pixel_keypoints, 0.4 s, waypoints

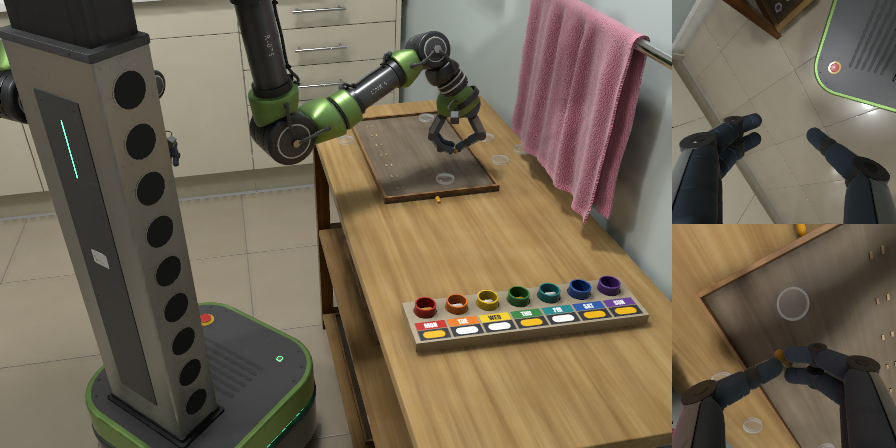R 260 -160 1433, 3 83 56, -99 -7 14, 1, tips 0 -10 129, 12 9 131, -12 7 130. L -438 -138 1660, 18 61 77, -42 76 -50, 49, tips 0 34 146, 12 -33 147, -12 -33 147. Base. Camera 1482, -3 -83 -55

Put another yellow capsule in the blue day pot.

R639352420636434421629432425t500501500i500498499m500500500 L309368500320435499337402501t500500500i500500500m500500500 B500500500
